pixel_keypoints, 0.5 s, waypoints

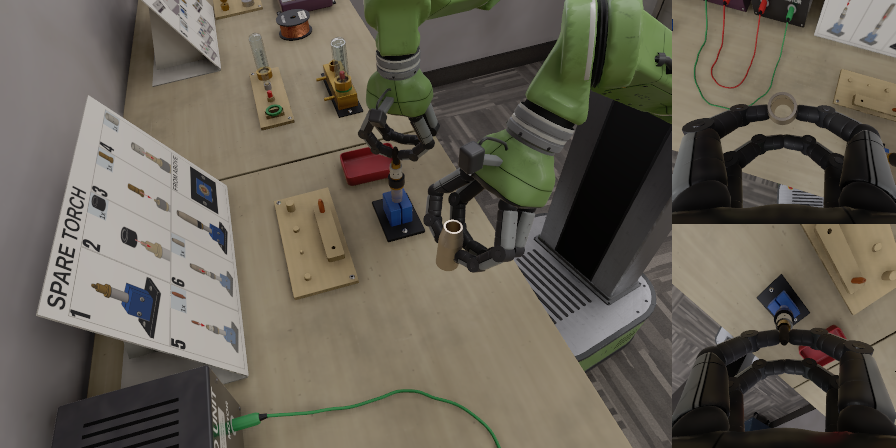R 105 -118 746, 12 65 75, -90 -24 36, 5, tips 18 -9 130, 18 11 130, -18 5 129, -18 -5 129. L 142 32 541, -38 78 49, -48 -62 62, 20, tips 19 17 131, 18 -20 131, -18 -5 131, -18 5 131. Base. Camera 640, -12 -65 -75

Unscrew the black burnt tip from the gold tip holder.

R564297496573398492559388501t500497500i500503500m500503500r500497500 L676411500611528491625549508t500492495i498512495m500512493r500488493 B500500500
